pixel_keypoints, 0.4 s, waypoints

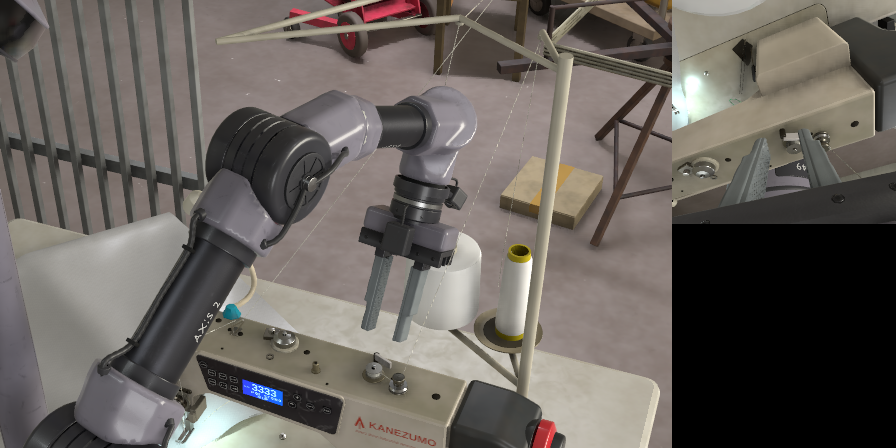R 63 129 1394, -23 96 18, 87 29 -41, 33. Camera 1182, 0 -81 -58

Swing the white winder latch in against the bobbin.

R576474490522598488578627480
